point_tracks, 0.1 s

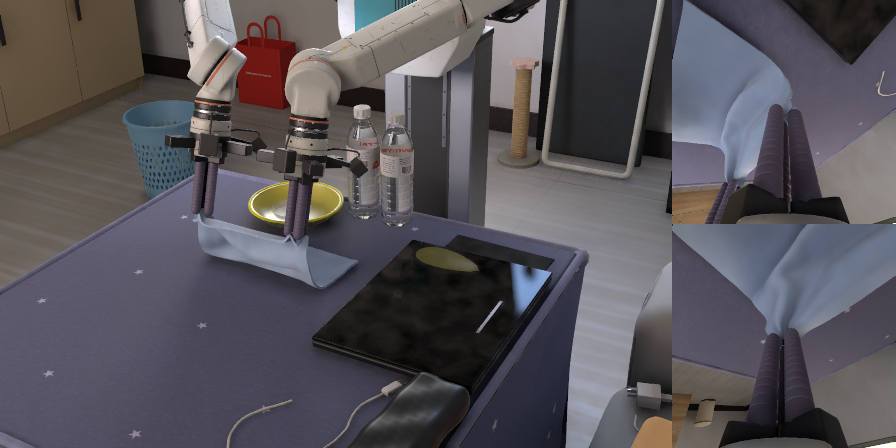R -232 -28 1542, -13 97 20, 91 20 -37, 9. L -64 11 1453, -12 97 20, 26 23 -94, 9. Camera 1460, -4 -89 -46
0: (208.7, 138.4, 1.518)
1: (194.4, 205.2, 1.547)
2: (208.6, 208.4, 1.537)
10: (304.0, 157.6, 1.429)
11: (297.6, 232.1, 1.439)
12: (293.7, 227.9, 1.466)

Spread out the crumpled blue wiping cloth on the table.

0: (200.7, 165.2, 1.520)
1: (184.0, 232.1, 1.539)
2: (195.9, 235.1, 1.530)
10: (296.8, 186.7, 1.430)
11: (286.6, 260.8, 1.432)
12: (283.3, 257.8, 1.455)
